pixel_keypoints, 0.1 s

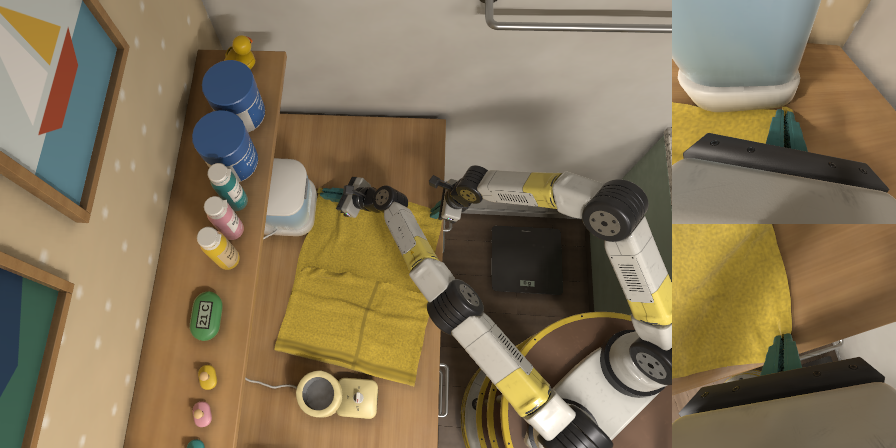R 295 -33 1714, -22 26 94, 20 -93 31, 4. L -29 -92 1761, -68 -12 72, 43 -86 26, 5. Camera 2526, -8 -32 -94

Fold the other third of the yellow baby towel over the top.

R614464502597486502598479501 L517460502490451501489458503
